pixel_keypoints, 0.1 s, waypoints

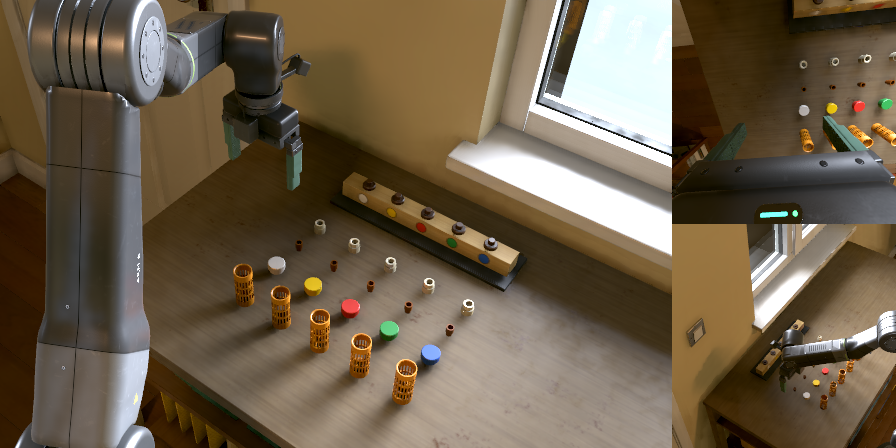R -115 -93 1174, -3 71 70, 81 43 -40, 110. Base. Camera 940, 3 -71 -70

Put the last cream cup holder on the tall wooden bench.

R409315489382385490445434489 B500500500
